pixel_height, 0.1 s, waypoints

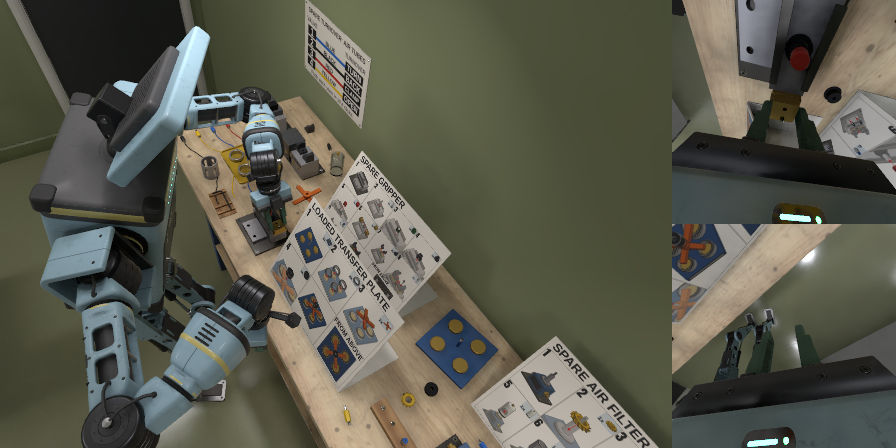R -118 999 427, 0 100 0, 10 0 -100, 31. L -112 1069 833, 15 96 -24, 85 0 52, 34. Base. Camera 1170, 5 79 62, 100 -6 0

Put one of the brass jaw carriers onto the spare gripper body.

R258339171500500499500 L276222100500497500466
